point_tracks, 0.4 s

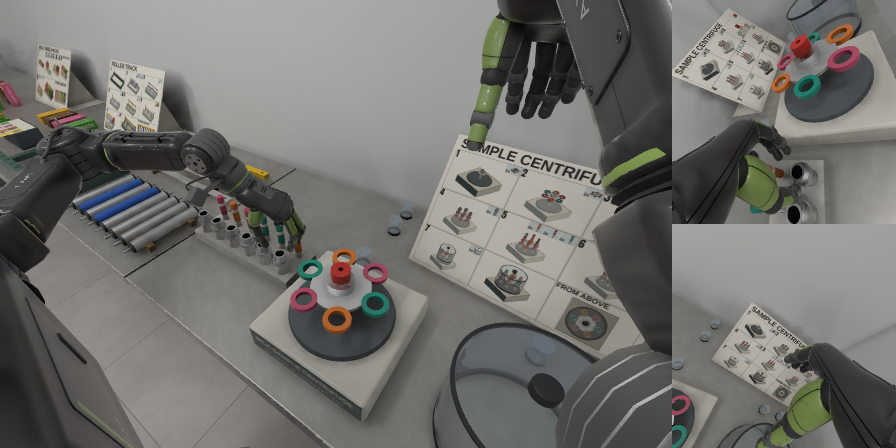R 171 -108 334, 3 78 62, 67 -48 57, 96, tips 15 -12 123, 21 106 124, 4 106 125, -13 107 122, -28 104 102. L -120 39 663, 3 78 62, -100 -3 8, 38, tips 16 -20 124, 23 -73 125, 6 -73 125, -10 -40 66, -21 -39 60. Base. Camera 550, -3 -78 -62
0: (542.8, -26.8, 0.259)
1: (476.0, 137.0, 0.301)
2: (518.4, 104.4, 0.367)
3: (0.015, -0.012, 0.123)
4: (0.021, 0.106, 0.124)
5: (0.004, 0.106, 0.125)
6: (-0.013, 0.107, 0.122)
7: (-0.028, 0.104, 0.102)
10: (267.9, 193.3, 0.588)
11: (263.3, 241.3, 0.665)
12: (290.8, 242.4, 0.660)
13: (0.016, -0.020, 0.124)
14: (0.023, -0.073, 0.125)
15: (0.006, -0.073, 0.125)
16: (-0.010, -0.040, 0.066)
17: (-0.021, -0.039, 0.060)
base: (0.000, 0.000, 0.000)

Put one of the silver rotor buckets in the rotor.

0: (542.9, -26.6, 0.259)
1: (476.1, 137.0, 0.301)
2: (518.5, 104.5, 0.367)
10: (268.8, 197.8, 0.592)
11: (264.1, 245.0, 0.670)
12: (291.5, 246.1, 0.665)
14: (0.023, -0.074, 0.125)
17: (-0.022, -0.039, 0.059)
